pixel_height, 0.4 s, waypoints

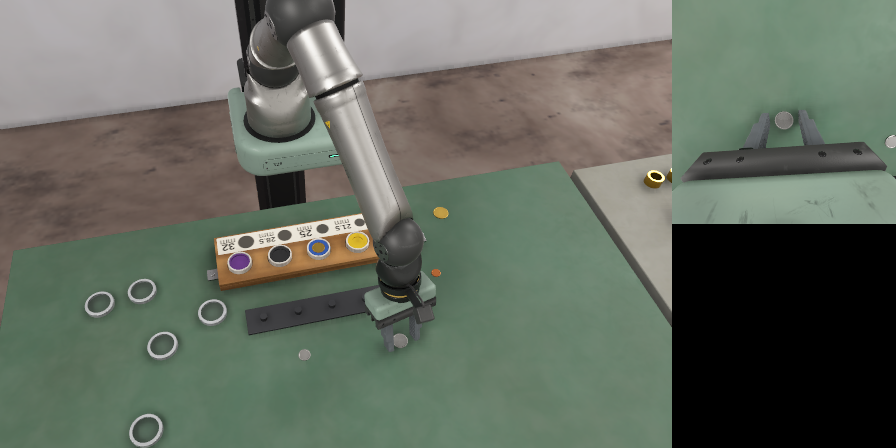R 121 899 484, 10 97 -21, -90 0 -43, 41. Base. Camera 919, 0 77 64, 100 0 0

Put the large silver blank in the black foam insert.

R401339013500500500495
